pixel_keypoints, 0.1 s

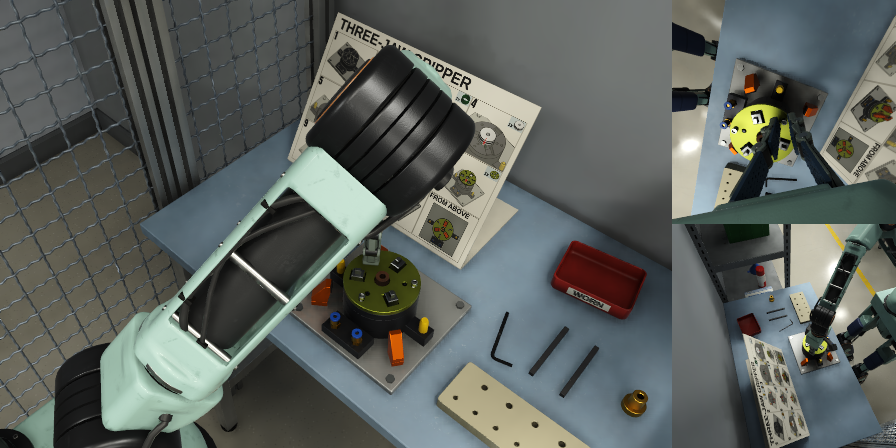R 57 37 994, -1 68 74, 12 -73 67, 16. Base. Camera 867, 1 -67 -74

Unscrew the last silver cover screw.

R539452500528546501542522499 B500500500
